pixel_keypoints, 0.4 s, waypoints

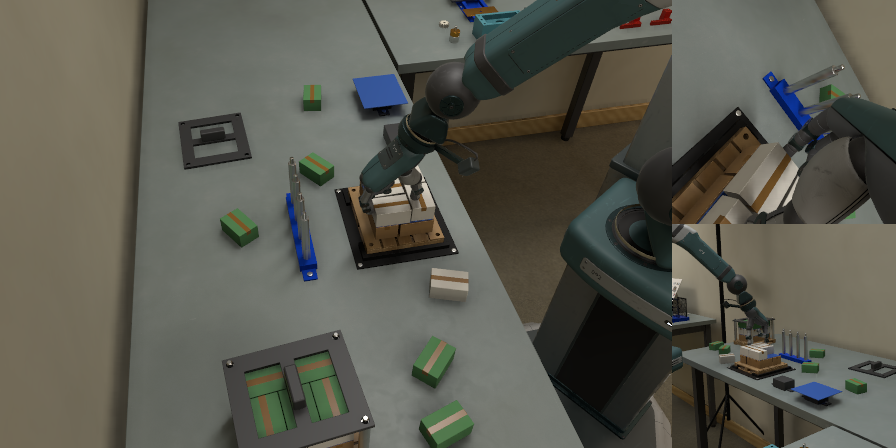R 92 -37 968, 18 47 87, -95 30 4, 42, tips 15 8 124, 15 86 125, 6 43 74. Base. Camera 769, -1 -69 -72

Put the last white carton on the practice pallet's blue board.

R545359450571419455536436455t500500500m499500500 B500500500
